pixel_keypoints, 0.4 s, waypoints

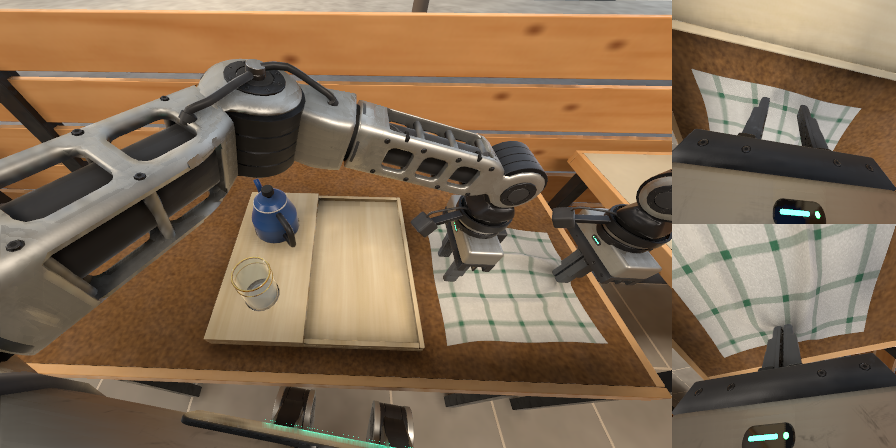R 416 92 473, -1 62 78, 6 -78 62, 2. L 203 71 470, 0 62 78, 6 -78 62, 40. Base. Head 9 52. Camera 451, 0 -62 -78

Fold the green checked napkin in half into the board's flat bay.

R782516500729583496721563504 L641501512 B500500500
